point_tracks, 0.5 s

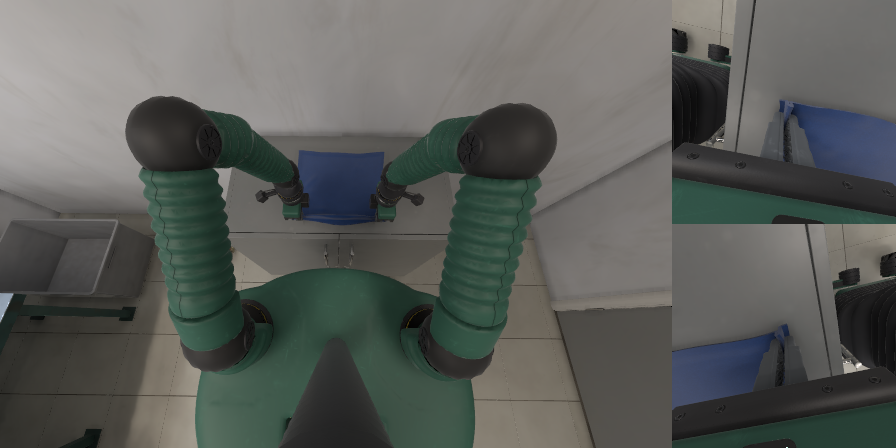R 144 -23 841, 0 36 93, -3 93 -36, 5. L -124 -28 843, 0 35 94, 3 -93 35, 5. Base. Head 1 69. Camera 1592, 0 -36 -93
0: (384.6, 200.5, 0.729)
1: (377.8, 212.8, 0.845)
2: (378.0, 219.7, 0.836)
10: (292.4, 198.8, 0.731)
11: (298.5, 211.3, 0.847)
12: (297.9, 218.1, 0.839)
base: (0.000, 0.000, 0.000)
head: (0.026, 1.200)

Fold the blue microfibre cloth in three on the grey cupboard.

0: (385.5, 199.0, 0.718)
1: (378.5, 212.1, 0.834)
2: (378.8, 218.5, 0.826)
10: (291.6, 197.3, 0.720)
11: (297.8, 210.6, 0.836)
12: (297.2, 217.0, 0.828)
